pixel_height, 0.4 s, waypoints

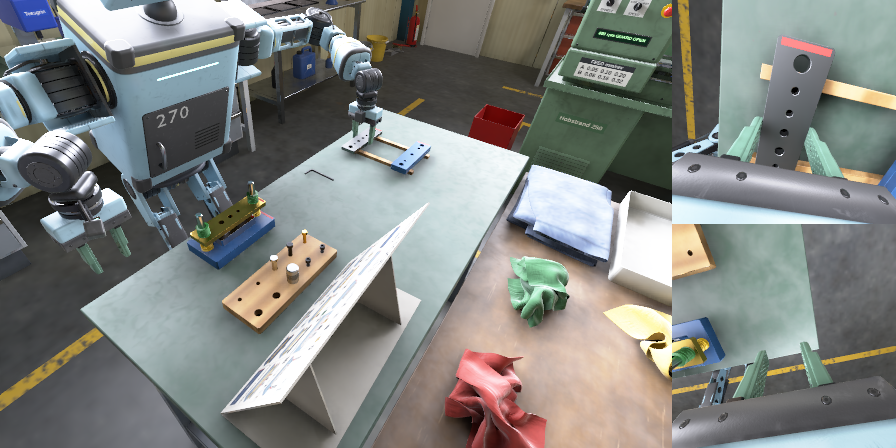R -398 508 453, 0 100 0, -58 0 -82, 43. L 127 635 1189, 0 100 0, 81 0 -58, 56. Base. Camera 660, 3 67 74, 100 -4 0

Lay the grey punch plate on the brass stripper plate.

R109257151 L362136030500499501490 B500500500
